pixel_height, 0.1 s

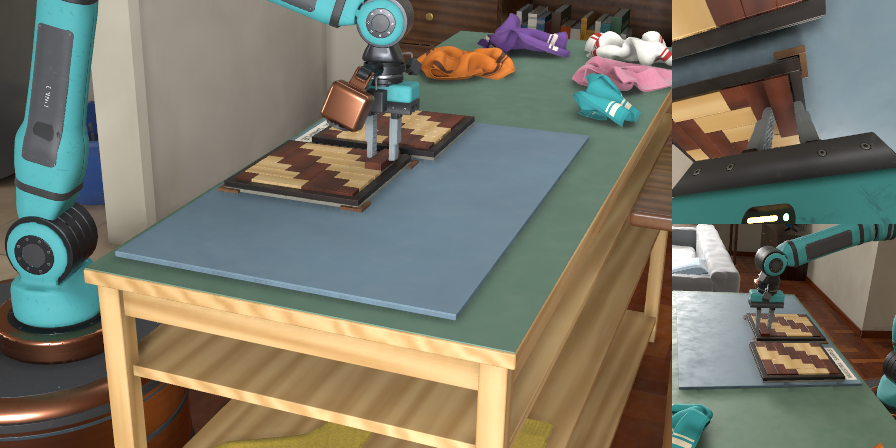R 73 566 1709, -2 100 -4, 91 0 -41, 29. Camera 612, 0 38 93, 100 1 0

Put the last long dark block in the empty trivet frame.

R382152044501500500472
